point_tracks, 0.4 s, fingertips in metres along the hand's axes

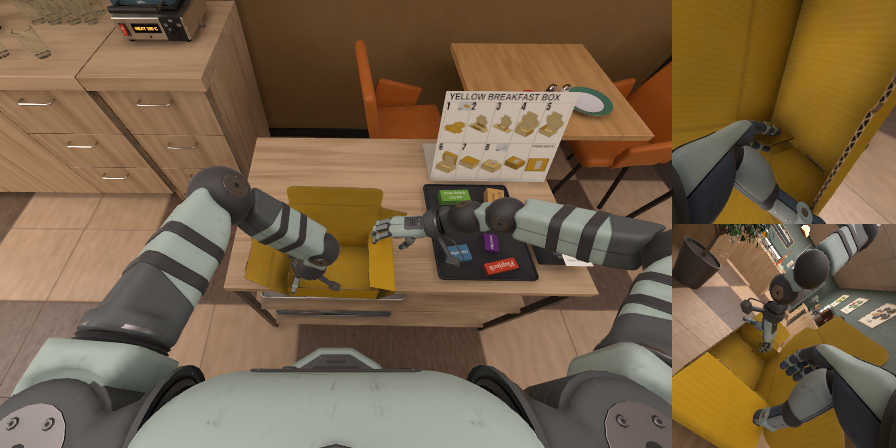R 134 48 702, -26 43 86, -95 -26 -16, 60, tips 12 3 105, 18 75 105, 3 76 105, -10 76 102. L -114 142 795, -42 65 63, -5 68 -73, 81, tips 12 24 95, 18 -96 100, 8 -105 97, -15 -92 101. Base. Head 0 60. Camera 1554, 0 -50 -87
0: (411.4, 221.1, 0.599)
1: (402.1, 245.8, 0.708)
2: (373.1, 237.9, 0.696)
3 thumb: (0.012, 0.003, 0.105)
4 index: (0.018, 0.075, 0.105)
5 middle: (0.003, 0.076, 0.105)
6 ring: (-0.010, 0.076, 0.102)
10: (310.9, 247.5, 0.719)
11: (292.8, 287.2, 0.758)
12: (298.0, 258.8, 0.832)
13 thumb: (0.012, 0.024, 0.095)
14 index: (0.018, -0.096, 0.100)
15 middle: (0.008, -0.105, 0.097)
16 ring: (-0.015, -0.092, 0.101)
base: (0.000, 0.000, 0.000)
head: (0.000, 1.046)

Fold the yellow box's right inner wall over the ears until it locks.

0: (448.8, 228.0, 0.604)
1: (425.9, 249.5, 0.716)
2: (401.1, 235.6, 0.698)
5 middle: (0.003, 0.076, 0.106)
6 ring: (-0.010, 0.077, 0.102)
10: (310.7, 247.7, 0.723)
11: (292.5, 287.5, 0.760)
12: (297.6, 259.6, 0.835)
13 thumb: (0.013, 0.025, 0.095)
15 middle: (0.003, -0.100, 0.099)
16 ring: (-0.011, -0.093, 0.100)
base: (0.000, 0.000, -0.001)
